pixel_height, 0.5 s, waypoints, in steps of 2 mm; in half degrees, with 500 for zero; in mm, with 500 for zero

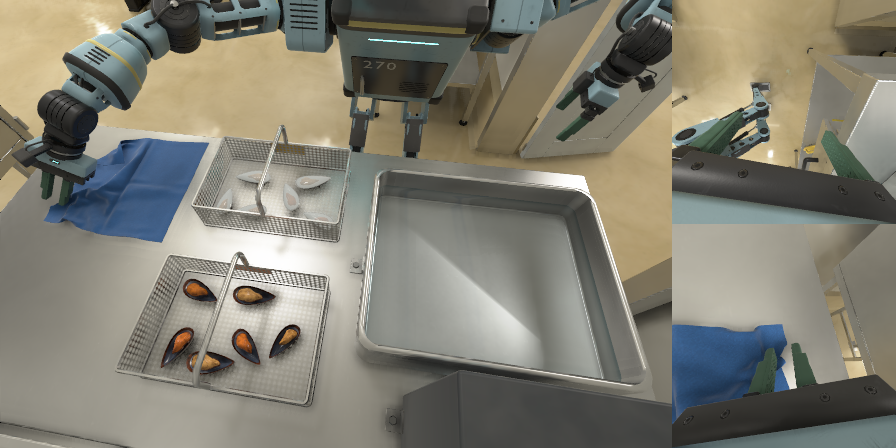R -638 582 436, -52 76 -39, -85 -50 16, 22. L 560 559 645, -20 98 7, -33 0 -94, 110. Camera 1514, -1 85 52, 100 1 0

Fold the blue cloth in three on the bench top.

R054167496506501491519 L562119477500500500500
